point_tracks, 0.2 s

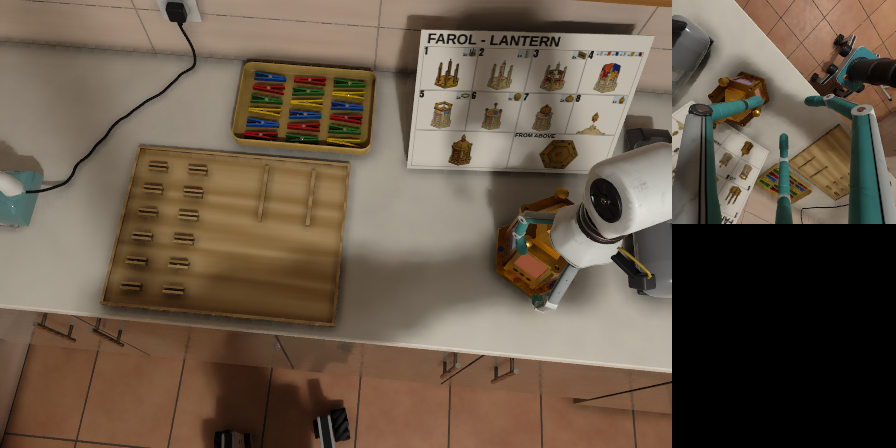R 306 69 869, 1 36 93, -99 15 -5, 72, tips 0 -43 199, 37 21 199, -37 21 200. Base. Camera 2041, 0 -36 -93
0: (573.8, 243.5, 0.757)
1: (574.1, 265.2, 0.871)
2: (513.3, 275.1, 0.867)
3: (0.000, -0.043, 0.199)
4: (0.037, 0.021, 0.199)
5: (-0.037, 0.021, 0.200)
base: (0.000, 0.000, 0.000)

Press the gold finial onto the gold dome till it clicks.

0: (562.4, 261.6, 0.745)
1: (565.7, 282.4, 0.859)
2: (499.7, 291.5, 0.854)
3: (0.000, -0.047, 0.199)
4: (0.040, 0.023, 0.199)
5: (-0.040, 0.023, 0.200)
